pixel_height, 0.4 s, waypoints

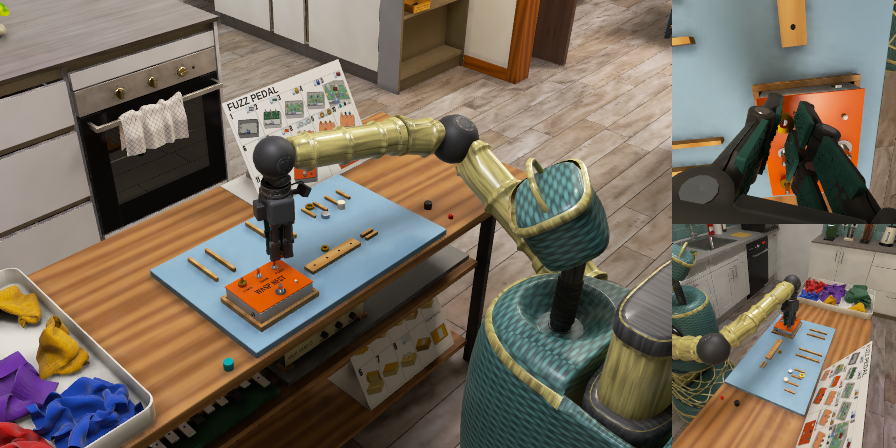R -124 970 1321, 0 100 0, 37 0 -93, 15. Base. Camera 1080, 0 57 83, 100 0 0

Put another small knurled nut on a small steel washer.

R273250109500500500485 B500500500
